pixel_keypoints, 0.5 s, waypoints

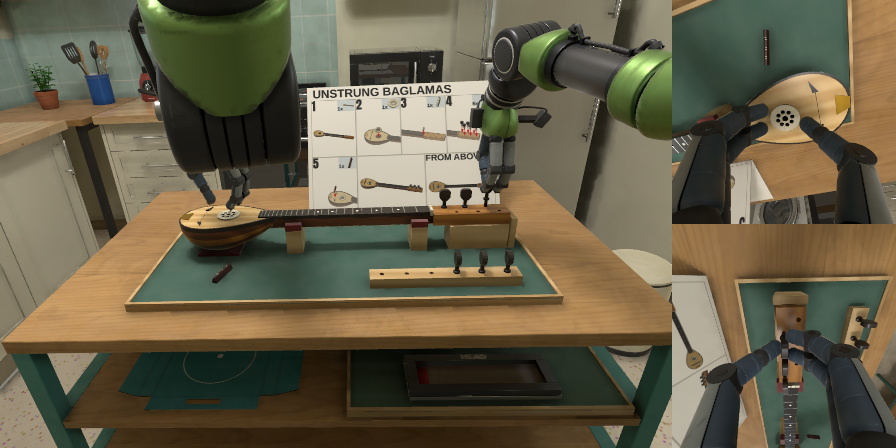R 276 -74 765, 2 91 41, 4 41 -91, 3, tips 0 -10 144, 12 10 146, -12 10 145. L -206 -48 767, 5 90 44, -92 -13 37, 34, tips 0 26 145, 12 -25 146, -12 -25 147. Base. Camera 1289, -5 -90 -44

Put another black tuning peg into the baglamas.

R660342503649439500652445506t500504498i500496498m500496498 L374361500375457499397462501t500500500i500500500m500500500 B500500500
